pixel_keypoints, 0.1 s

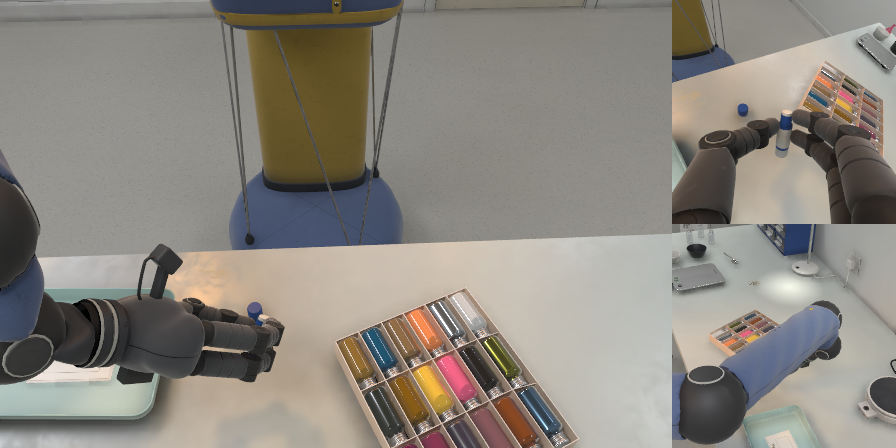R -98 125 648, 59 15 79, 74 28 -61, 14, tips 0 -17 176, 15 19 177, -15 19 178. Camera 666, 0 -66 -75

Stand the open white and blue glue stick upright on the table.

R321674518411655497421667508t500508497i500495498m500494497
